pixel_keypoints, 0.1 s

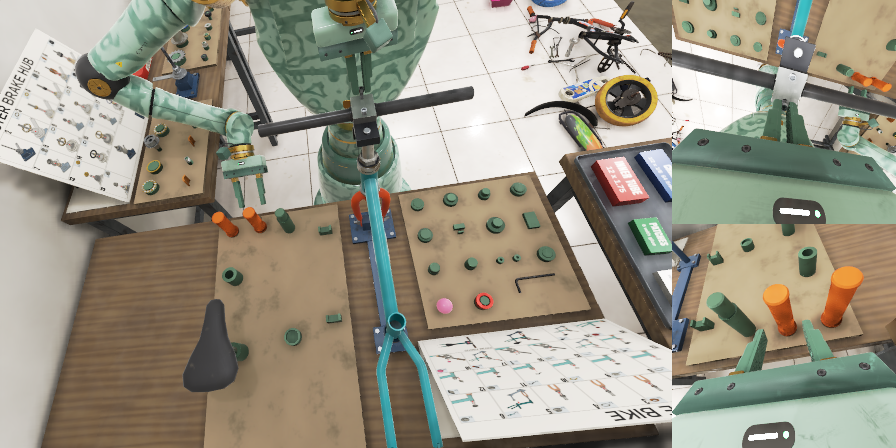R -234 -62 859, 16 97 15, -99 15 7, 50. L 41 -234 514, 16 41 90, -98 18 9, 9. Base. Camera 787, -13 -43 -90

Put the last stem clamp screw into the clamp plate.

R407401500 L516182504517293502529289504
